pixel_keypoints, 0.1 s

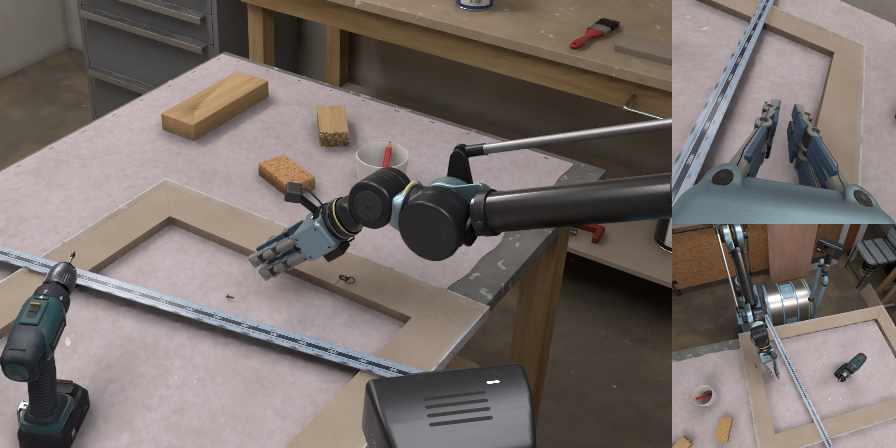R -109 57 1659, -70 38 61, 39 -51 77, 19. Camera 1044, 1 -83 -55

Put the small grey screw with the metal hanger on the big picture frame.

R456510502400565497409545497
